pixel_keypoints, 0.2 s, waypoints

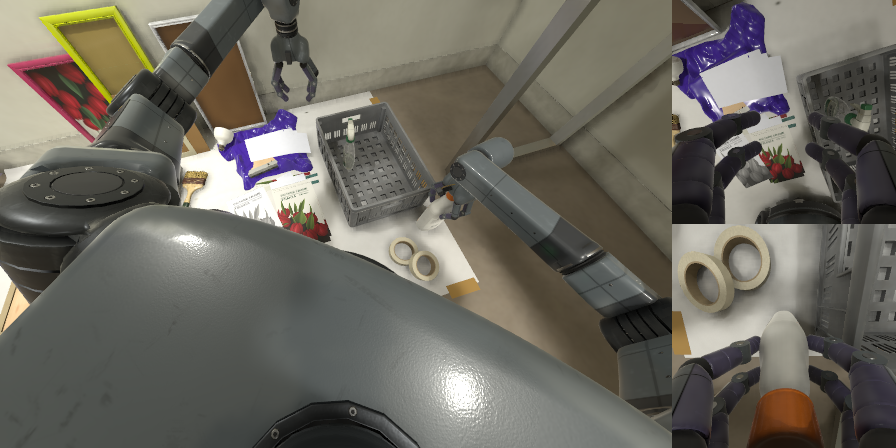R 389 -65 812, 0 40 92, -32 -87 38, 51, tips 22 -35 175, 22 35 175, -22 35 175, -22 -34 175. L -134 -460 782, 0 40 92, 100 1 0, 59, tips 23 39 176, 22 -39 175, -22 -39 176, -22 39 176. Camera 879, 0 -40 -92

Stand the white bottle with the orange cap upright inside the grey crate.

R623443489610480494603461487t500531488i500453479m500453479r500545480 L455247500473303500448302500t500500500i500500500m500500500r500500500
